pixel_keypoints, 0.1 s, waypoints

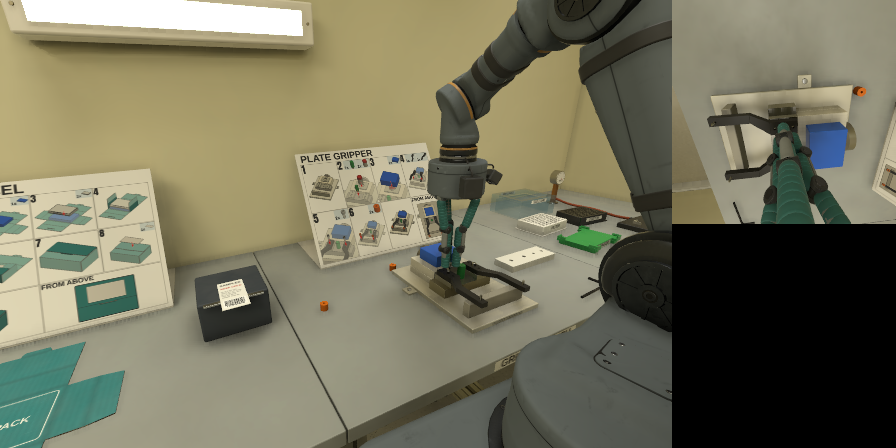R 228 72 642, 5 94 33, -89 -11 44, 8. Base. Camera 1222, -4 -94 -34

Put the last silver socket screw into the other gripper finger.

R616472504617558506606556501 B500500500
